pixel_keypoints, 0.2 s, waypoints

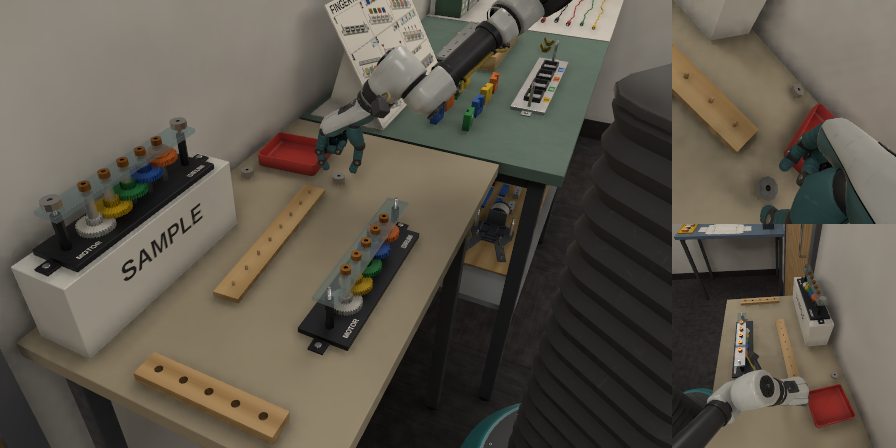R 7 -116 1124, 0 80 60, -98 -11 16, 23, tips 15 20 125, 15 74 126, 6 43 75, -10 40 66, -21 39 59. Base. Camera 608, 0 -81 -59

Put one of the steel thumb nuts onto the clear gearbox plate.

R503328500514413499490409500t500500500i500500500m500500500r500499500l499500500 B500500500
